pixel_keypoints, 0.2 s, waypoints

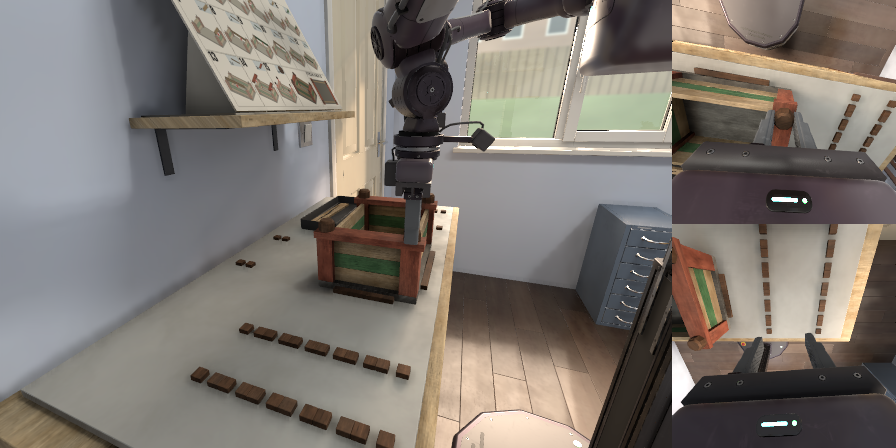R 240 -180 844, 3 94 34, 29 -34 90, 60. L 122 13 500, 3 94 34, -29 34 -90, 26. Camera 323, -3 -94 -34

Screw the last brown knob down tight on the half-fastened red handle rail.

R590329500586403500587396500 L579398499572523479577501518
